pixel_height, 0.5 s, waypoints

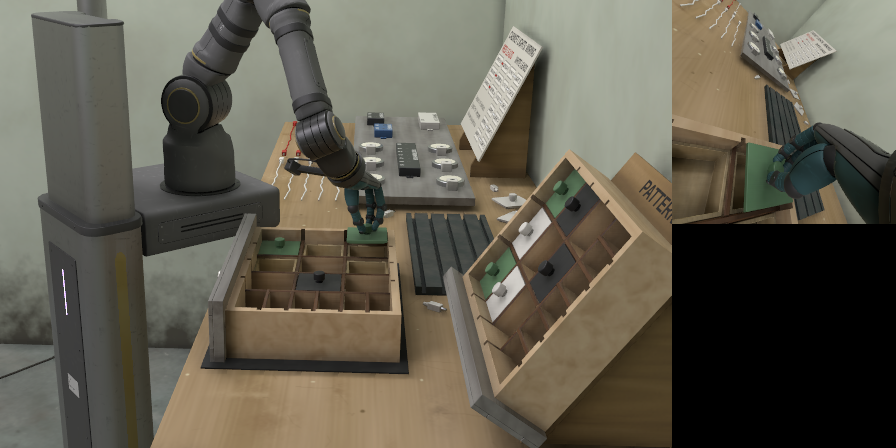R 59 492 1452, 11 99 3, 64 -10 76, 8, tips 14 28 104, 18 51 105, 3 47 105. Base. Camera 593, 0 32 95, 100 -1 0

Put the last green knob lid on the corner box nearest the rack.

R366231090500500500492t502517494i499488495m501495498 B500500500
